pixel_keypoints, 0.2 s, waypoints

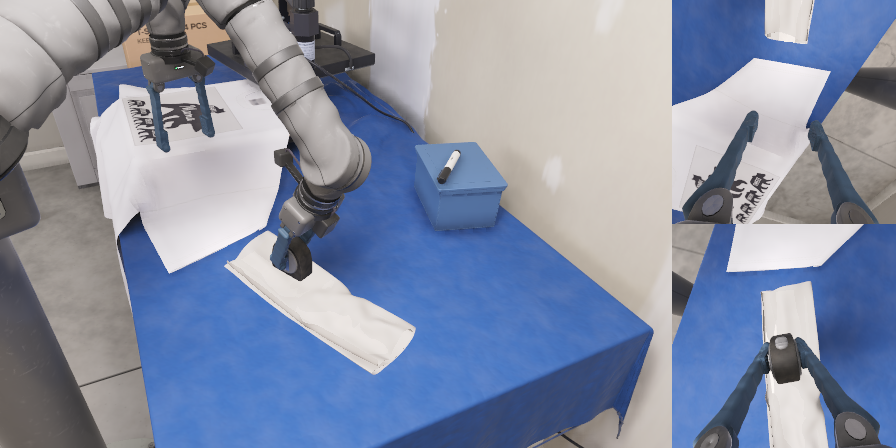R -83 51 903, -33 56 76, 65 -45 62, 31. L -290 -171 993, -1 81 59, -75 39 -54, 80. Camera 664, 1 -81 -59

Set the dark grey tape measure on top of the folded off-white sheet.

R473476493449540504456531483 L339276500326378500373356500
